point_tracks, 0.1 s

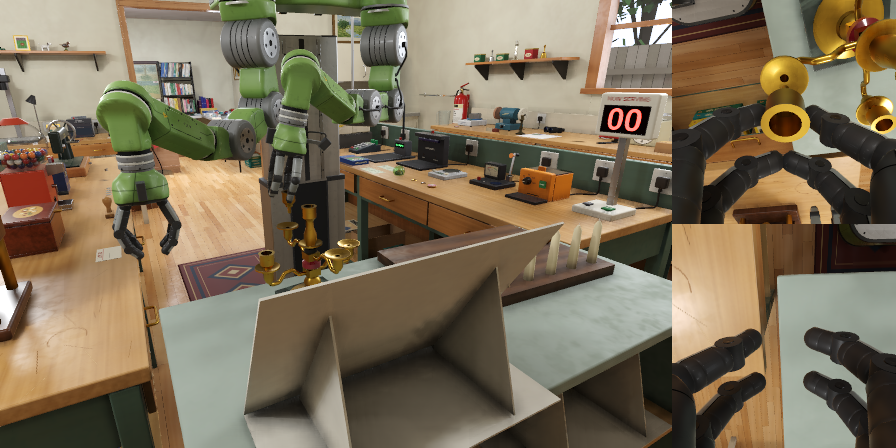R -351 43 780, 2 94 33, 89 -17 42, 29, tips 18 -23 147, 18 22 147, -18 22 147, -18 -22 147. L -122 -68 899, -20 94 27, 26 32 -91, 24, tips 18 20 146, 18 -20 146, -18 -7 142, -18 6 142. Base. Camera 1321, -2 -94 -33
0: (139.3, 184.1, 0.740)
1: (136.5, 248.0, 0.770)
2: (164.5, 243.1, 0.790)
3: (0.018, -0.023, 0.147)
4: (0.018, 0.022, 0.147)
5: (-0.018, 0.022, 0.147)
6: (-0.018, -0.022, 0.147)
10: (288.7, 137.6, 0.867)
11: (280.7, 194.7, 0.879)
12: (277.9, 189.8, 0.919)
13: (0.018, 0.020, 0.146)
14: (0.018, -0.020, 0.146)
15: (-0.018, -0.007, 0.142)
16: (-0.018, 0.006, 0.142)
base: (0.000, 0.000, 0.000)

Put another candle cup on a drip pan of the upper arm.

0: (139.6, 184.0, 0.740)
1: (136.7, 247.9, 0.770)
2: (164.9, 242.9, 0.790)
3: (0.018, -0.023, 0.146)
4: (0.018, 0.023, 0.147)
5: (-0.018, 0.023, 0.147)
6: (-0.018, -0.023, 0.147)
10: (286.9, 145.8, 0.872)
11: (278.1, 201.5, 0.890)
12: (276.3, 198.1, 0.916)
13: (0.018, 0.009, 0.143)
14: (0.018, -0.003, 0.141)
15: (-0.018, -0.004, 0.141)
16: (-0.018, 0.004, 0.141)
